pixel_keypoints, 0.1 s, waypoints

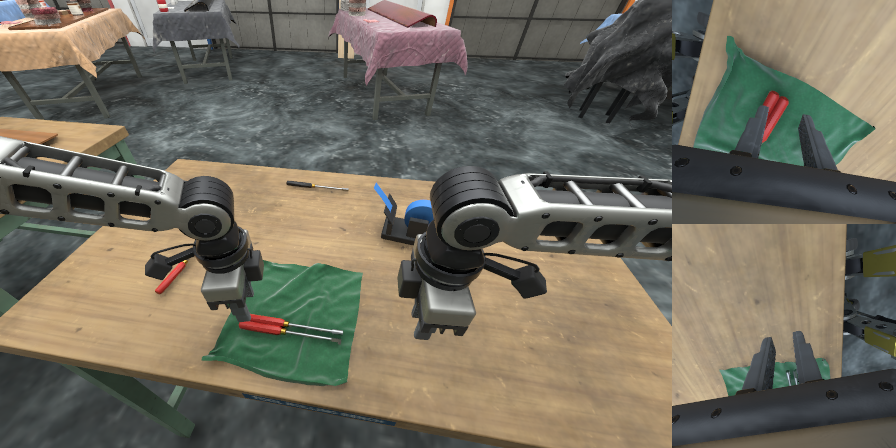R 121 139 404, 0 73 68, -9 68 -73, 22. L -155 134 483, 0 74 68, -10 -67 73, 36. Base. Camera 1326, 0 -73 -68

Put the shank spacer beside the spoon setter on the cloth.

R605565497 L378530514398580513398624509
